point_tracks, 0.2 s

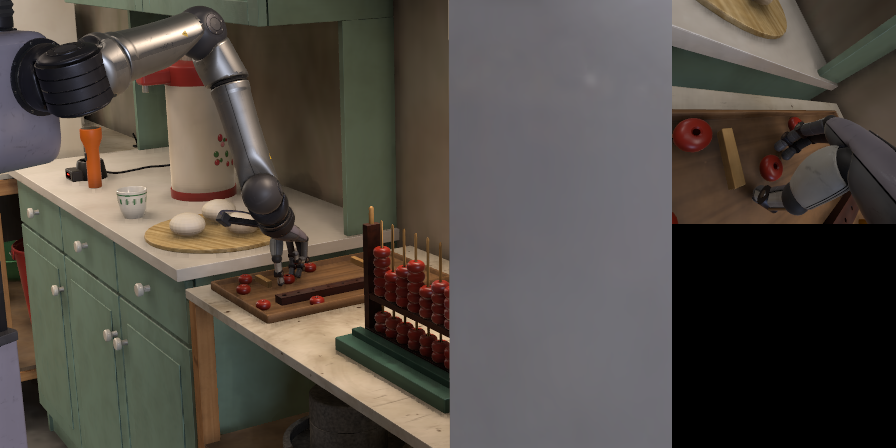R -88 94 2052, 3 97 25, 46 -24 86, 40, tips 12 13 105, 20 66 105, 5 65 105, -9 34 55. Base. Camera 628, -3 -97 -25
0: (284.4, 210.8, 2.021)
1: (278.8, 278.9, 2.026)
2: (295.0, 269.8, 2.077)
3: (0.012, 0.013, 0.105)
4: (0.020, 0.066, 0.105)
5: (0.005, 0.065, 0.105)
6: (-0.009, 0.034, 0.055)
base: (0.000, 0.000, 0.000)

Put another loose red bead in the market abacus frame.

0: (284.3, 211.8, 2.021)
1: (278.8, 279.9, 2.026)
2: (295.0, 270.7, 2.078)
4: (0.020, 0.065, 0.105)
